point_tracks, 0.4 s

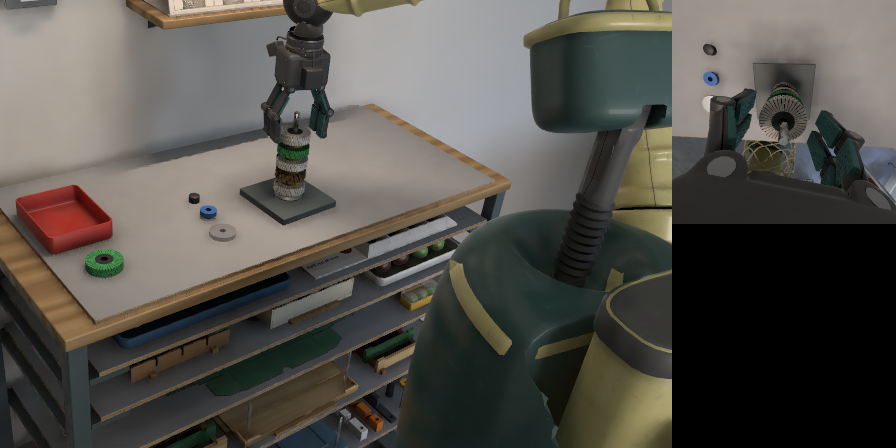R -72 -170 1411, -13 85 52, 88 -14 45, 78. Camera 756, 12 -85 -52
0: (301.5, 63.6, 1.349)
1: (269.3, 130.0, 1.389)
2: (319.0, 125.1, 1.433)

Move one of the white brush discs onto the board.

0: (301.3, 65.0, 1.349)
1: (269.1, 131.3, 1.390)
2: (318.8, 126.3, 1.434)
